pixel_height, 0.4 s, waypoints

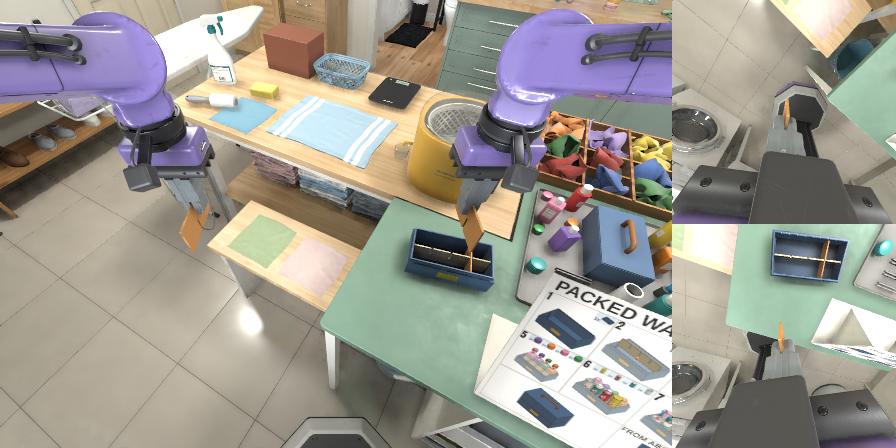R 204 348 313, 0 100 0, 100 0 0, 2. L -218 352 318, 0 100 0, 100 0 0, 2. Base. Head 0 52. Camera 702, 0 79 62, 100 0 0

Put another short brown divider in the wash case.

R467202354500500500498 L195201350500500500498 B528497381 E500500
